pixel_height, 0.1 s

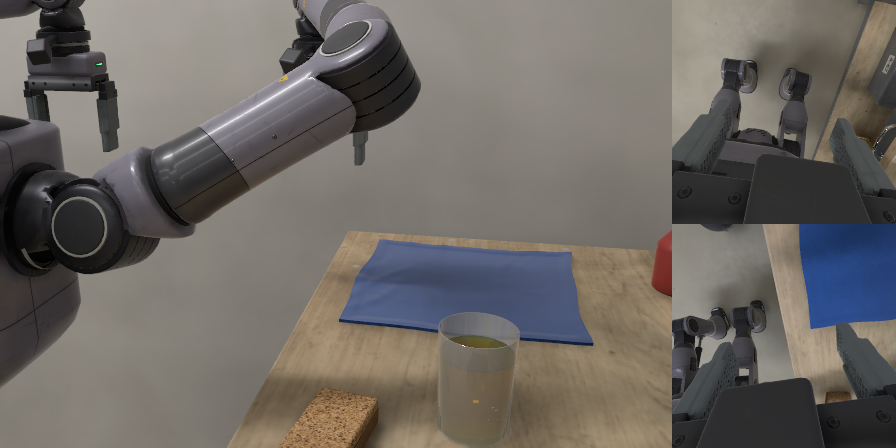R -19 217 954, 0 100 0, 98 0 -20, 94. L -371 208 995, 0 100 0, 98 0 -20, 94. Camera 426, 0 32 95, 100 0 0

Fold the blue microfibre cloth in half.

R321166190 L077153199500500500500
